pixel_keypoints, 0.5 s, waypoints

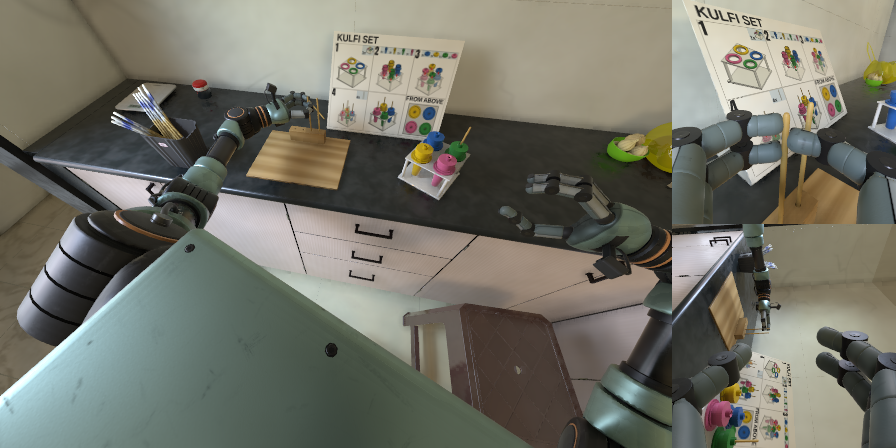R 312 -40 374, -85 -44 29, 0 -55 -84, 52, tips 0 -35 146, 12 34 147, -12 34 147. L -81 -395 728, 87 -41 26, 49 73 -47, 1, tips 0 10 129, 12 -8 130, -12 -8 130. Base. Head 32 57. Camera 544, 0 -54 -84

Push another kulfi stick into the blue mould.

R772511500671483505703438493t500500500i500500500m500500500 L440331496475317500474314493t500497499i500502499m500501499 B500500500
